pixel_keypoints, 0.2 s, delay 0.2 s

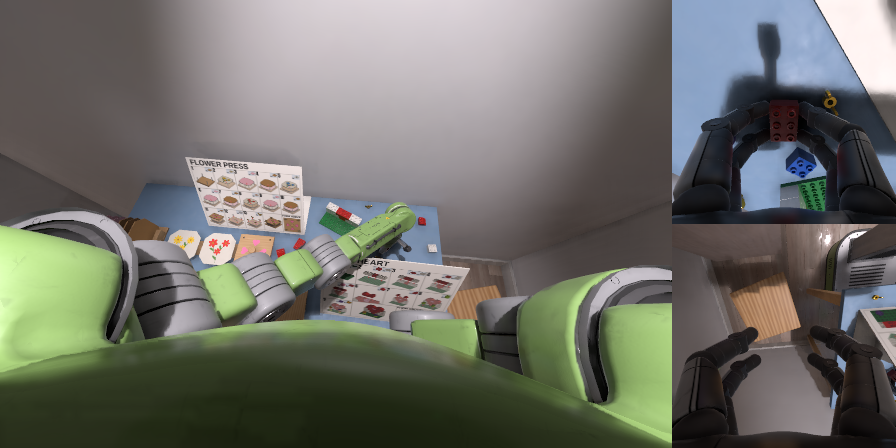R 591 313 557, 0 42 91, -99 -15 7, 57, tips 18 -36 147, 18 37 146, -18 36 146, -18 -37 146. L 197 85 918, 0 42 91, -76 59 -27, 28, tips 18 22 147, 18 -23 147, -18 -22 147, -18 22 147. Base. Camera 1669, 0 -42 -91

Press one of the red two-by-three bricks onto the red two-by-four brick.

R792694500753691500717682501t500501500i500500500m500500500r500499500 L553512493545532496550525491t500491496i500513495m500511496r500489496 B500500500
